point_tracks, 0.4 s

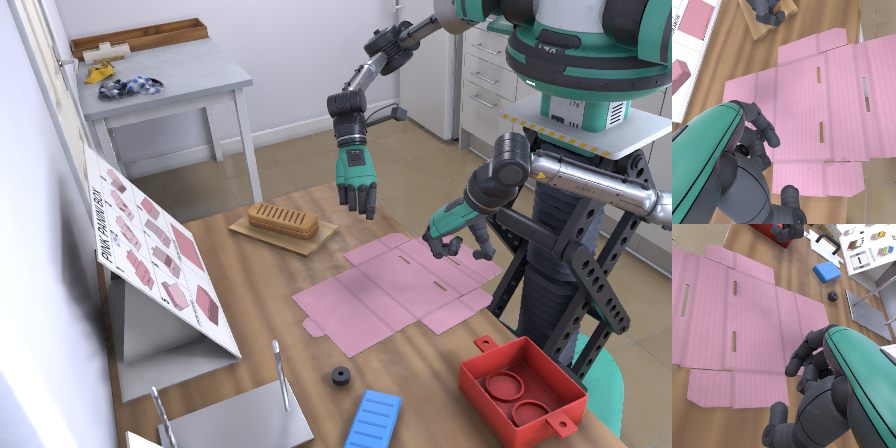R 63 -21 1143, 9 84 53, 9 52 -85, 16, tips 17 25 107, 17 68 108, 6 43 74, -10 41 66, -21 39 59. L 210 59 953, 24 84 48, 84 7 -54, 26, tips 16 -18 106, 16 -75 107, 6 -44 74, -10 -40 66, -21 -39 59. Base. Camera 690, -8 -83 -55
0: (362.6, 158.6, 1.079)
1: (365.0, 208.1, 1.158)
2: (367.5, 217.2, 1.127)
3: (0.017, 0.025, 0.107)
4: (0.017, 0.068, 0.108)
5: (0.006, 0.043, 0.074)
6: (-0.010, 0.041, 0.066)
7: (-0.021, 0.039, 0.059)
10: (450.1, 196.3, 0.895)
11: (473.6, 259.7, 0.940)
12: (447.3, 256.9, 0.965)
13: (0.016, -0.018, 0.106)
14: (0.016, -0.075, 0.107)
15: (0.006, -0.044, 0.074)
16: (-0.010, -0.040, 0.066)
17: (-0.021, -0.039, 0.059)
base: (0.000, 0.000, 0.000)

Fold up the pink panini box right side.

0: (364.9, 180.3, 1.108)
1: (365.8, 228.6, 1.183)
2: (372.0, 235.3, 1.159)
3: (0.017, 0.029, 0.105)
4: (0.018, 0.060, 0.106)
5: (0.006, 0.043, 0.073)
6: (-0.010, 0.040, 0.065)
10: (437.6, 226.3, 0.952)
11: (460.3, 288.2, 0.987)
12: (439.5, 281.2, 1.022)
13: (0.016, -0.018, 0.107)
14: (0.016, -0.076, 0.108)
15: (0.006, -0.044, 0.075)
16: (-0.010, -0.040, 0.067)
17: (-0.021, -0.039, 0.060)
